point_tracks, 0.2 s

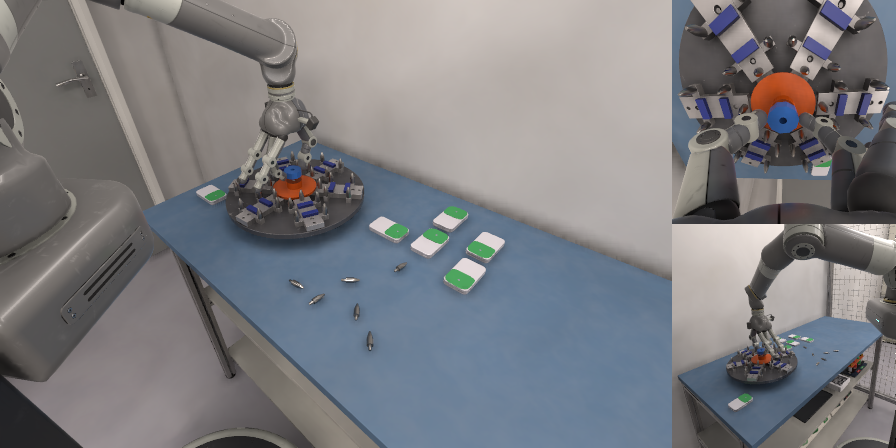R -110 -141 908, 5 79 61, -70 46 -54, 42, tips 0 -35 176, 30 124 157, 0 30 178, -30 125 157. Base. Camera 556, -5 -79 -61
0: (284.6, 120.4, 0.835)
1: (300.3, 162.0, 0.925)
2: (281.1, 171.3, 0.891)
3: (0.000, -0.035, 0.176)
4: (0.030, 0.124, 0.157)
5: (0.000, 0.030, 0.178)
6: (-0.030, 0.125, 0.157)
base: (0.000, 0.000, 0.000)

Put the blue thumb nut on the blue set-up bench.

0: (284.6, 120.4, 0.835)
1: (297.7, 163.1, 0.921)
2: (283.8, 170.2, 0.895)
3: (0.000, -0.033, 0.175)
5: (0.000, 0.025, 0.177)
6: (-0.030, 0.124, 0.157)
